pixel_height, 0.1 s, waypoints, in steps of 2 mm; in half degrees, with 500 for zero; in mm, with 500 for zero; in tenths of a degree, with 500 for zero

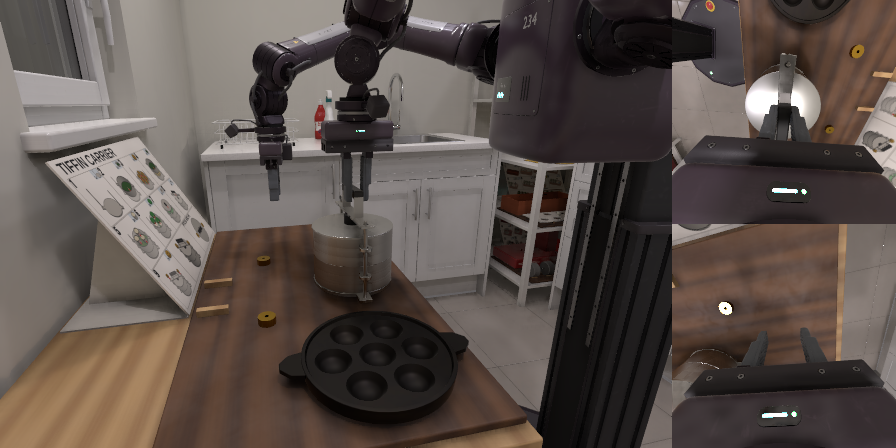R -147 200 853, 0 100 0, -9 0 100, 46. L 32 149 621, -1 100 1, -98 -1 -20, 17. Base. Camera 1115, -1 31 95, 100 2 0

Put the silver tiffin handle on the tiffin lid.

R274192458500500500500 L355194482499500499515 B501500500
